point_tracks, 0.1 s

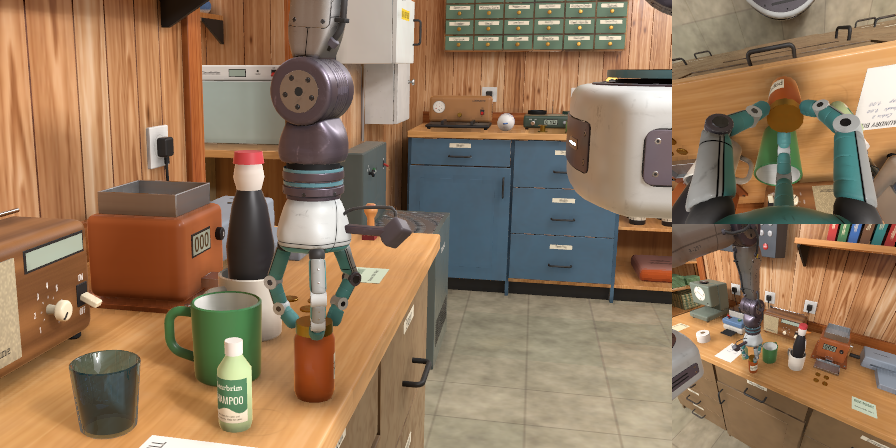R -22 96 795, 0 98 20, -80 12 -58, 34, tips 0 -23 123, 21 12 123, -20 12 123. Camera 1194, 0 -98 -20
0: (312.6, 201.5, 0.772)
1: (334.8, 313.4, 0.811)
2: (291.1, 323.5, 0.780)
3: (0.000, -0.023, 0.123)
4: (0.021, 0.012, 0.123)
5: (-0.020, 0.012, 0.123)

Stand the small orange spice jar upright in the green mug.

0: (311.9, 178.8, 0.768)
1: (328.6, 293.5, 0.803)
2: (296.8, 300.4, 0.780)
3: (0.000, -0.009, 0.118)
4: (0.002, 0.002, 0.115)
5: (-0.003, 0.003, 0.115)
